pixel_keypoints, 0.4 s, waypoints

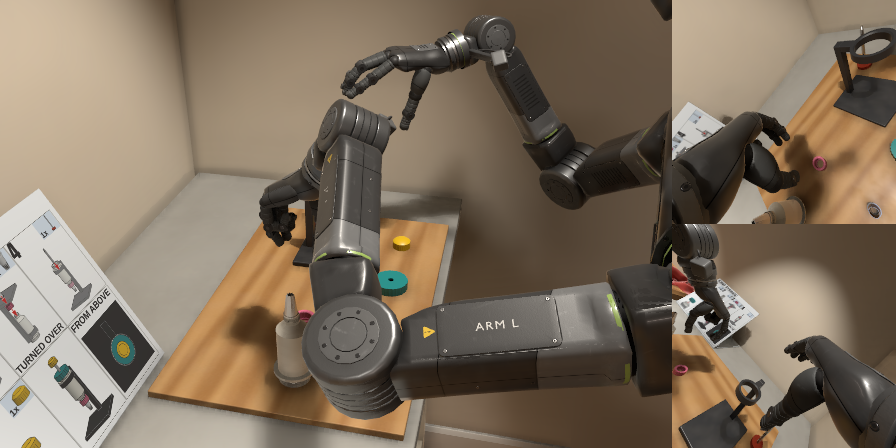R 72 -194 1186, -55 79 27, -79 -39 -48, 96, tips 15 -12 123, 21 106 124, 4 106 125, -13 107 122, -28 104 102. L -53 25 1034, 1 87 49, 81 28 -51, 48, tips 15 -15 125, 24 -78 126, 6 -78 126, -10 -40 66, -21 -39 59. Base. Camera 700, -1 -87 -49

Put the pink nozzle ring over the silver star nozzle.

R583233500t500500500 L467534573486642572453622567t500499500m500500500r500500500l500500500 B500500500
